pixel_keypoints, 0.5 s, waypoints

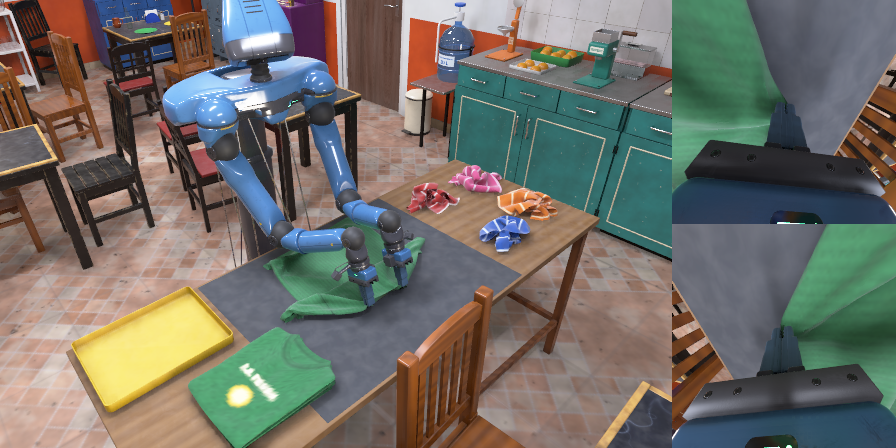R 108 250 1649, 24 92 32, -60 -11 79, 4. L 227 196 1723, 24 92 32, 60 12 -79, 2. Base. Camera 1981, -3 -83 -56

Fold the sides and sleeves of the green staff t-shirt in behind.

R536575488553627470548627477 L569547491583595478582596474 B500500500
